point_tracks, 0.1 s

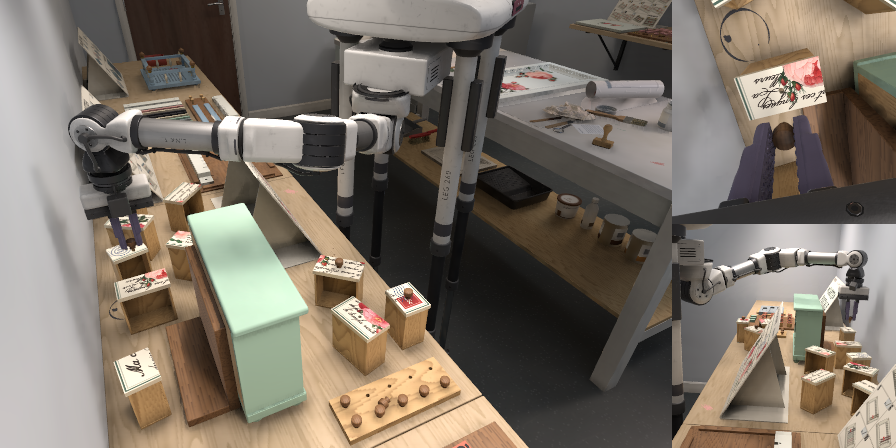R -391 31 873, 0 84 55, 89 -24 37, 16. Base. Camera 718, 0 -83 -55
0: (112.7, 183.3, 0.807)
1: (119.2, 241.5, 0.866)
2: (139.5, 236.6, 0.880)
base: (0.000, 0.000, 0.000)

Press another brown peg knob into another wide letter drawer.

0: (118.7, 199.9, 0.828)
1: (128.9, 254.5, 0.890)
2: (140.0, 251.7, 0.897)
